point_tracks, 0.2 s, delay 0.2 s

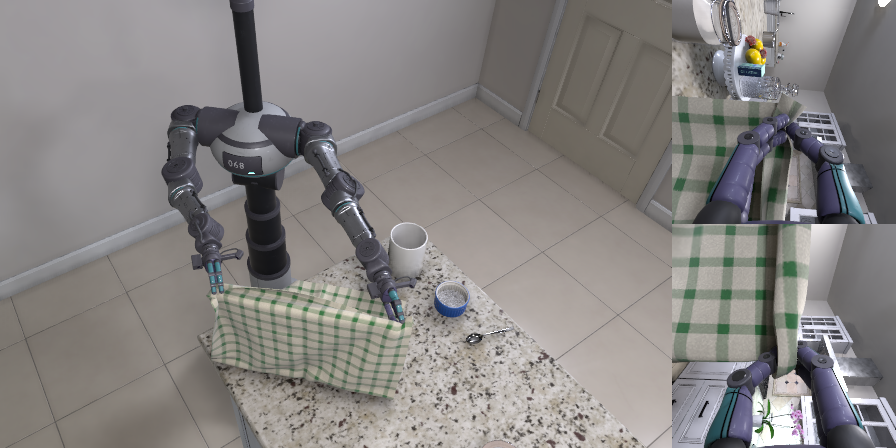R -247 138 1207, 28 72 -63, 12 -68 -73, 0, tips 0 -6 97, 8 3 98, -8 4 99. L 129 193 1160, 29 72 -63, 2 -66 -75, 0, tips 0 7 97, 8 -1 99, -8 -2 96. Camera 2186, 1 -69 -73
0: (208.4, 246.1, 1.283)
1: (216.6, 292.1, 1.214)
2: (216.3, 286.3, 1.199)
3: (0.000, -0.006, 0.097)
4: (0.008, 0.003, 0.098)
5: (-0.008, 0.004, 0.099)
10: (379.4, 273.1, 1.236)
11: (400.1, 316.8, 1.152)
12: (399.0, 322.2, 1.167)
13: (0.000, 0.007, 0.097)
14: (0.008, -0.001, 0.099)
15: (-0.008, -0.002, 0.096)

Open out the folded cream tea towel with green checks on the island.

0: (205.2, 249.8, 1.289)
1: (214.2, 295.7, 1.221)
2: (213.9, 290.2, 1.207)
3: (0.000, 0.009, 0.090)
4: (0.008, -0.010, 0.092)
5: (-0.008, -0.010, 0.092)
10: (376.7, 276.3, 1.241)
11: (397.0, 320.8, 1.160)
12: (396.0, 326.0, 1.175)
13: (0.000, -0.008, 0.089)
14: (0.008, 0.012, 0.092)
15: (-0.008, 0.006, 0.093)
